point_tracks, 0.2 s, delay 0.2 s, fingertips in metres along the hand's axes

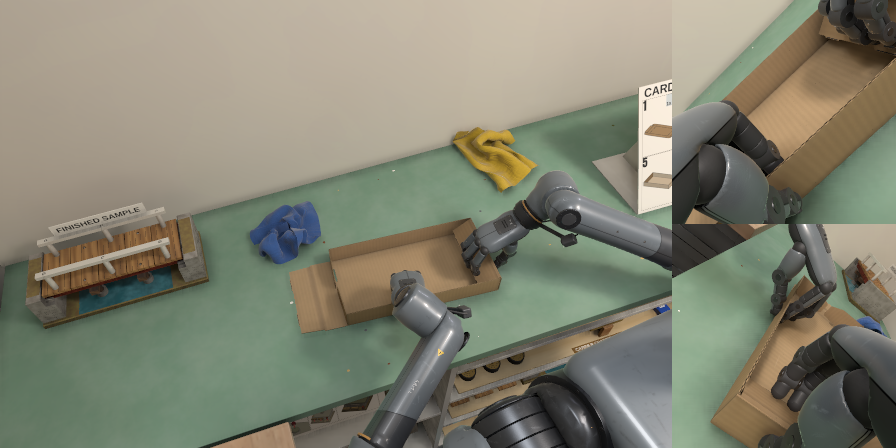R 328 91 1174, -5 65 76, -97 13 -18, 31, tips 17 23 123, 26 70 124, 6 70 125, -15 71 121. L 162 173 1147, 6 58 81, 8 81 -58, 0, tips 17 -39 123, 24 -51 125, 6 -50 123, -13 -47 120. Camera 1027, -7 -63 -77
0: (500.5, 229.4, 1.084)
1: (495.7, 262.9, 1.179)
2: (474.1, 266.4, 1.170)
3 thumb: (0.017, 0.023, 0.123)
4 index: (0.026, 0.070, 0.124)
5 middle: (0.006, 0.070, 0.125)
6 ring: (-0.015, 0.071, 0.121)
10: (413.8, 275.7, 1.050)
11: (411.4, 308.1, 1.141)
12: (409.9, 299.7, 1.153)
13 thumb: (0.017, -0.039, 0.123)
14 index: (0.024, -0.051, 0.125)
15 middle: (0.006, -0.050, 0.123)
16 ring: (-0.013, -0.047, 0.120)

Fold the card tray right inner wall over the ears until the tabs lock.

0: (495.1, 231.0, 1.087)
1: (494.0, 263.3, 1.182)
2: (472.9, 267.5, 1.176)
3 thumb: (0.017, 0.024, 0.124)
4 index: (0.026, 0.071, 0.125)
10: (412.8, 278.4, 1.059)
11: (410.8, 311.0, 1.149)
12: (409.2, 302.7, 1.161)
13 thumb: (0.022, -0.075, 0.103)
14 index: (0.022, -0.026, 0.112)
15 middle: (0.006, -0.043, 0.119)
16 ring: (-0.013, -0.042, 0.118)
